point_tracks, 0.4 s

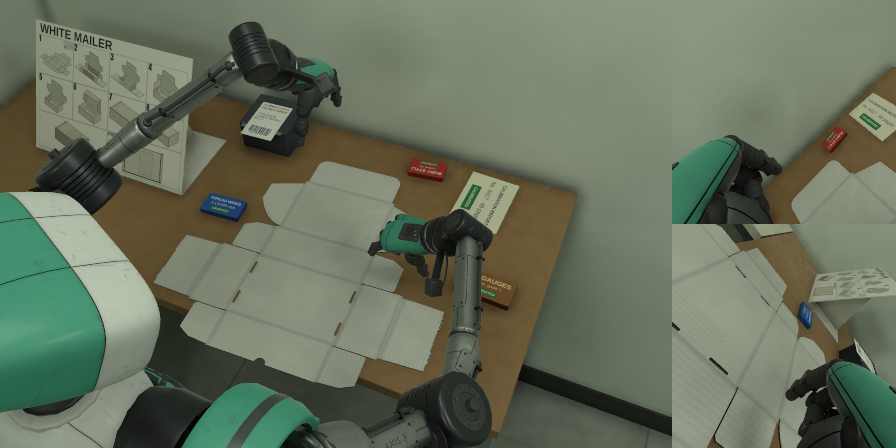R 114 70 1284, 3 42 91, -92 -35 19, 64, tips 15 -9 124, 15 97 126, 6 43 75, -10 40 66, -21 39 60. L -27 -171 1108, 6 62 78, -56 67 -49, 65, tips 15 9 124, 15 -99 126, 6 -44 75, -10 -40 67, -21 -39 60. Base. Camera 1094, -6 -65 -76
0: (399.7, 234.4, 1.175)
1: (416.8, 268.3, 1.276)
2: (375.0, 252.1, 1.291)
3: (0.015, -0.009, 0.124)
4: (0.015, 0.097, 0.126)
5: (0.006, 0.043, 0.075)
6: (-0.010, 0.040, 0.066)
7: (-0.021, 0.039, 0.060)
10: (311.7, 57.6, 1.014)
11: (303.1, 133.4, 1.087)
12: (333.0, 102.2, 1.129)
13: (0.015, 0.009, 0.124)
14: (0.015, -0.099, 0.126)
15: (0.006, -0.044, 0.075)
16: (-0.010, -0.040, 0.067)
17: (-0.021, -0.039, 0.060)
base: (0.000, 0.000, 0.000)

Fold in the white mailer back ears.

0: (398.4, 246.5, 1.203)
1: (409.0, 276.4, 1.306)
2: (380.7, 265.6, 1.317)
3: (0.015, 0.009, 0.117)
4: (0.016, 0.077, 0.108)
10: (278.1, 100.2, 1.089)
11: (275.3, 157.7, 1.180)
12: (304.5, 141.3, 1.194)
13: (0.015, -0.011, 0.115)
14: (0.015, -0.084, 0.116)
16: (-0.010, -0.041, 0.066)
